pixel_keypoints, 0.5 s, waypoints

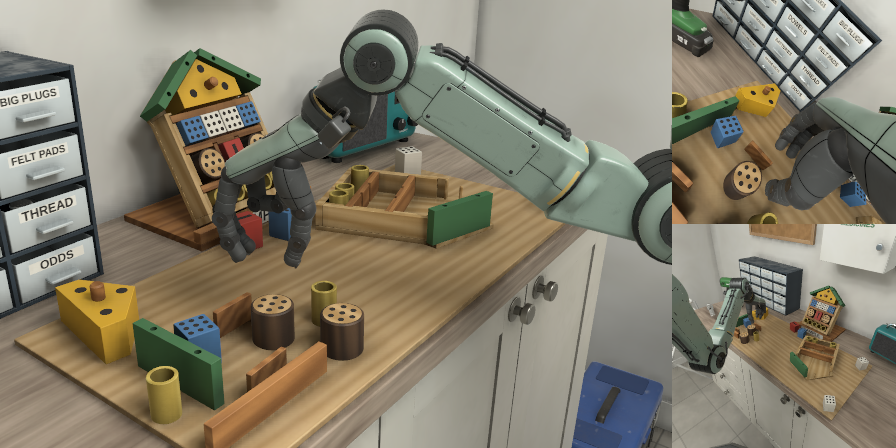R -80 28 819, -1 91 41, -93 -15 32, 43, tips 19 25 149, 31 87 150, 8 87 150, -13 48 80. Base. Camera 469, 0 -92 -40

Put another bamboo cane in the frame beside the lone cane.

R322484315364664323304644329t500500500i500499500m500500500r500500500
